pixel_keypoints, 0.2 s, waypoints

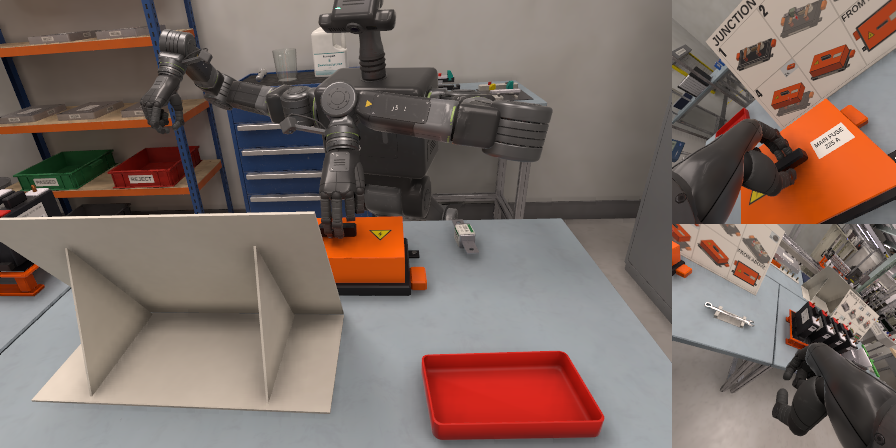R -416 -230 1099, 8 88 46, -44 45 -78, 5, tips 17 32 107, 18 62 107, 6 44 74, -10 40 66, -21 39 60. L 1 6 797, 7 88 46, 11 -47 88, 18, tips 15 -31 125, 24 -64 125, 6 -64 125, -10 -40 66, -22 -39 60. Base. Camera 467, -8 -88 -46

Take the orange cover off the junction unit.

R323290500340360503331366497t500500500i500500500m499500500r500500500l500500500 L494411500500497497498509503t500499500i500502500m500502500r500500500l501500500 B500500500
